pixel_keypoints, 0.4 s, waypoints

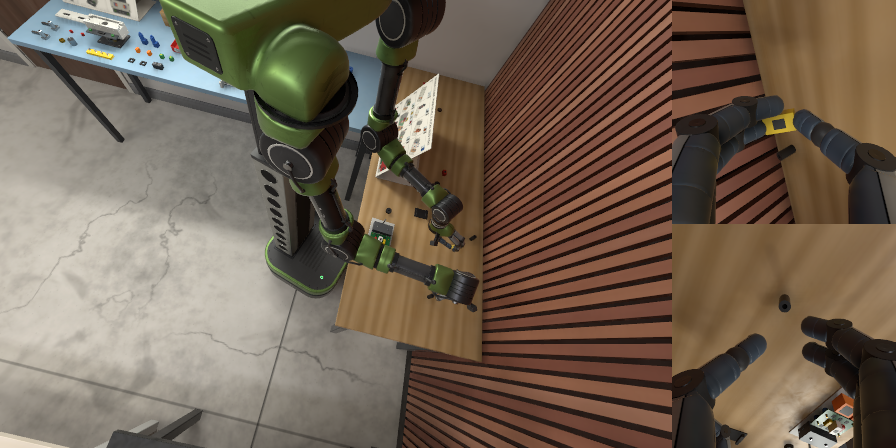R 377 233 976, -11 39 91, -91 33 -25, 27, tips 0 -23 145, 12 22 147, -12 22 147. L 454 88 1087, 58 65 49, -57 -10 81, 13, tips 0 16 145, 12 -9 143, -12 -20 147. Base. Camera 1069, 11 -39 -91

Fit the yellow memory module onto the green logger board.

R624588500613593501600603499t500500500i500501500m500500500 L585505474596530477602527493t500493498i500499500m500514495 B500500500
